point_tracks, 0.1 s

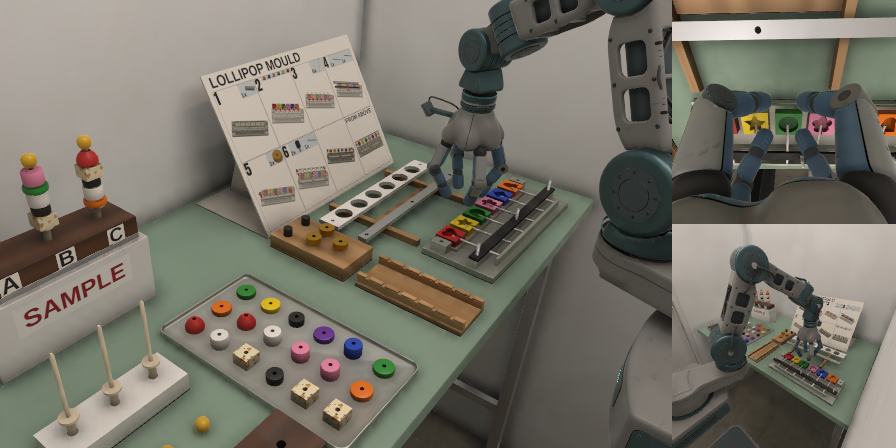R 241 -66 1113, -3 86 51, 99 -3 12, 46, tips 0 -32 158, 33 0 157, 0 33 158, -33 0 158. Base. Camera 1434, 4 -85 -52
0: (472.8, 127.9, 1.052)
1: (445.9, 188.5, 1.109)
2: (480.0, 187.6, 1.117)
3: (0.000, -0.032, 0.158)
4: (0.033, 0.000, 0.157)
5: (0.000, 0.033, 0.158)
6: (-0.033, 0.000, 0.158)
base: (0.000, 0.000, 0.000)

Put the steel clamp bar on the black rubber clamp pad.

0: (455.9, 125.7, 1.060)
1: (429.6, 185.7, 1.117)
2: (463.5, 184.9, 1.126)
3: (0.000, -0.033, 0.158)
4: (0.033, 0.000, 0.158)
